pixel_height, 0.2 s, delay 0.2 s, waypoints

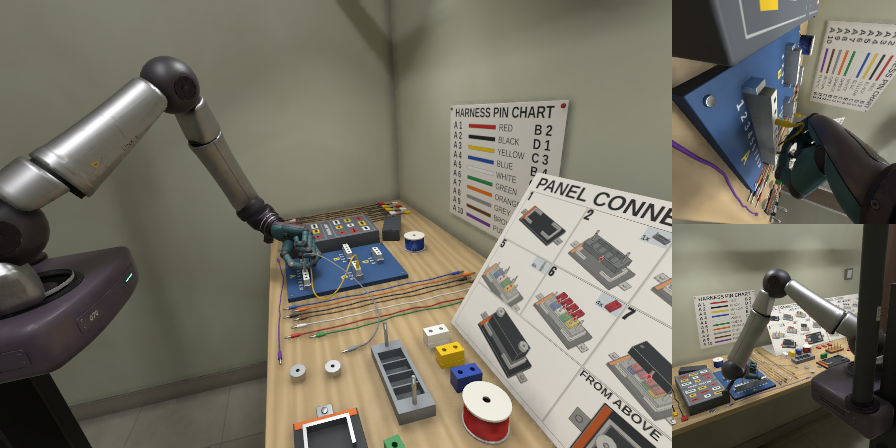R -119 358 669, 15 56 -82, 98 0 18, 0, tips 18 39 106, 19 55 109, 7 44 66, -10 43 57, -22 41 51. Base. Camera 405, -4 35 94, 99 12 0

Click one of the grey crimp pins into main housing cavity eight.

R304263066507500502506t500493501i499506499m500499507r500498507l501498508 B500500500
